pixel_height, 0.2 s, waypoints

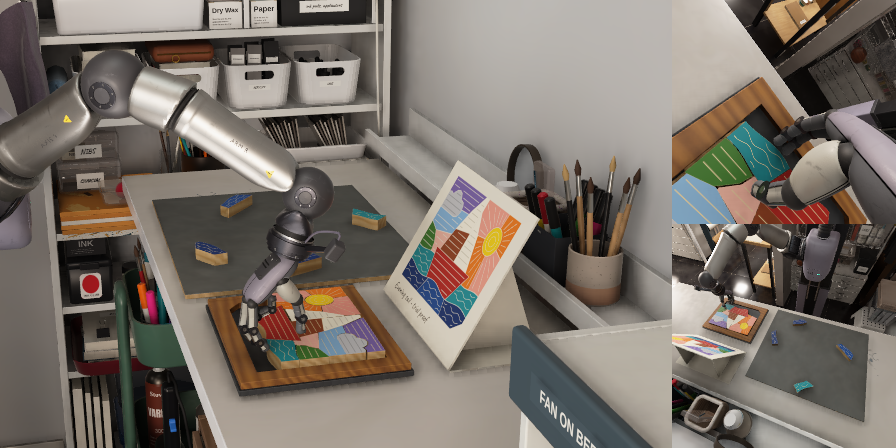R -75 627 1380, 27 96 11, -92 29 -27, 41, tips 13 12 105, 20 66 106, 6 66 106, -8 34 55. Base. Camera 675, 0 32 95, 100 0 0

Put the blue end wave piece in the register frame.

R280316071499496500496t500501500i500499500m500499500r500500501 B500500500
